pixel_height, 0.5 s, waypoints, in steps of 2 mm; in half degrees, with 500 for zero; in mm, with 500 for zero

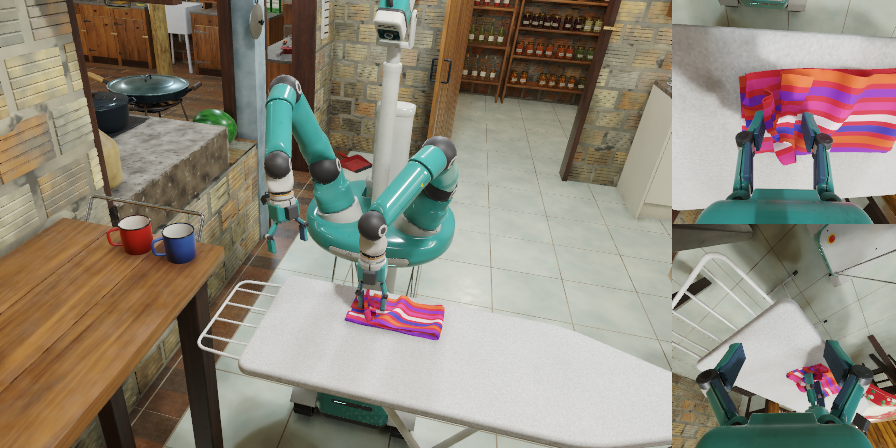R -97 751 1177, 14 98 -16, 76 0 65, 96. L 134 831 1040, 8 100 -2, 97 -8 -24, 46. Camera 1737, 2 50 87, 100 -5 0

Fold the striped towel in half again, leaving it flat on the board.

R288245493 L344294456503500511500
